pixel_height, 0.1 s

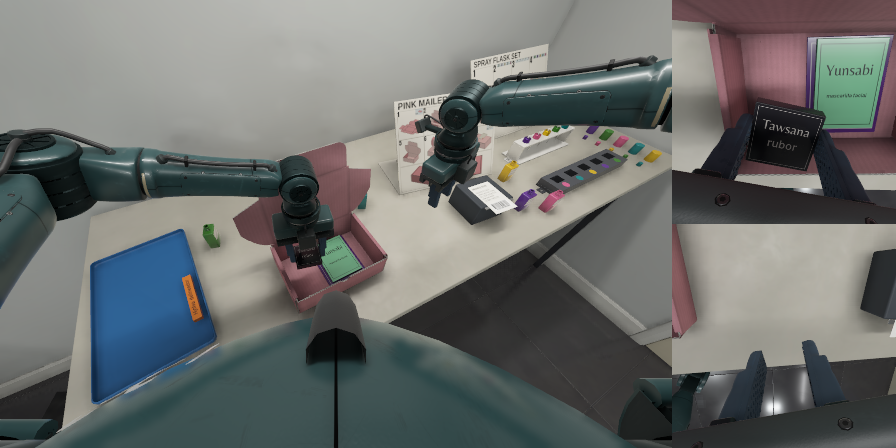R 228 397 415, 14 99 9, 75 -16 64, 34. L -64 483 322, -1 100 -1, 97 1 25, 55. Base. Head 0 50. Camera 598, 0 77 64, 100 0 0

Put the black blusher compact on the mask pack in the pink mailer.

R439195202 L326243113501482499492 B500500500 E501500
